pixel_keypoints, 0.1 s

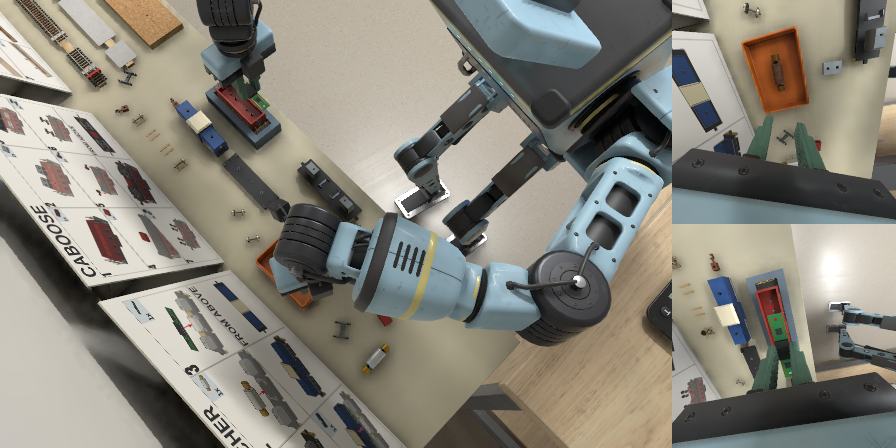R -156 -242 905, -1 34 94, 73 -64 24, 17. L -32 93 811, 1 35 94, 94 -31 11, 31. Camera 888, 1 -34 -94

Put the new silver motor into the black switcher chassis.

R400228500408301502416291498 L491582488509607487478612493
